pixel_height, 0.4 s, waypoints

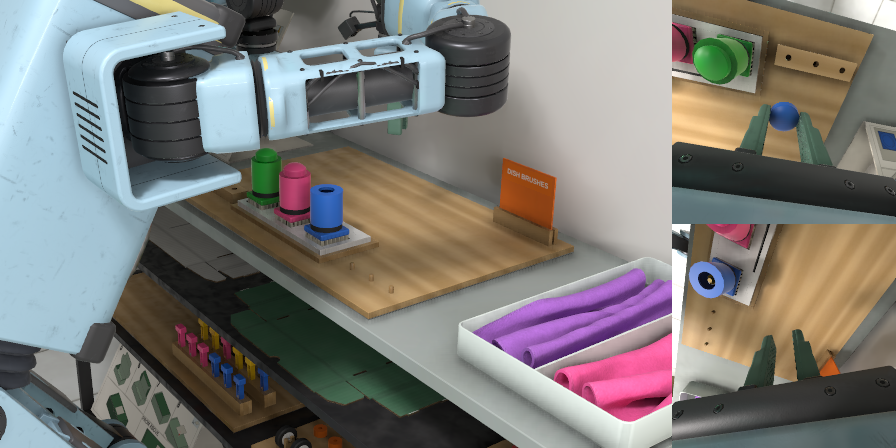R 92 429 1432, 0 100 0, 31 0 95, 21. L -126 479 1599, 0 100 0, -56 0 83, 32. Base. Camera 612, 0 38 92, 100 0 0

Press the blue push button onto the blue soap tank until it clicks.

R463126179500559500500 L282126153500500500494 B500500500
